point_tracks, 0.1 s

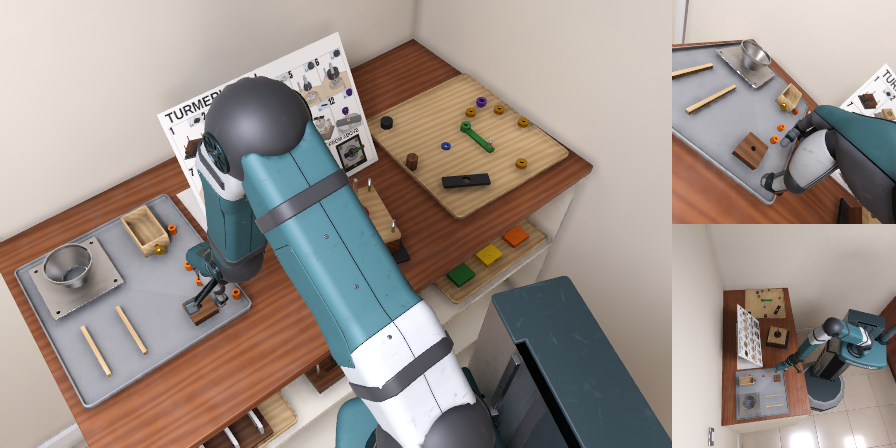R -223 115 1106, 1 63 78, -61 -61 50, 30, tips 16 15 125, 15 77 126, 6 43 74. Base. Camera 1029, -1 -62 -78
0: (198.9, 247.3, 1.012)
1: (218.1, 296.5, 1.093)
2: (203.9, 278.0, 1.118)
3: (0.016, 0.015, 0.125)
4: (0.015, 0.077, 0.126)
5: (0.006, 0.043, 0.074)
base: (0.000, 0.000, 0.000)

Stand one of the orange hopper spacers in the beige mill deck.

0: (214.2, 244.0, 1.042)
1: (230.0, 290.1, 1.126)
2: (219.9, 275.4, 1.147)
3: (0.016, 0.024, 0.125)
4: (0.015, 0.071, 0.126)
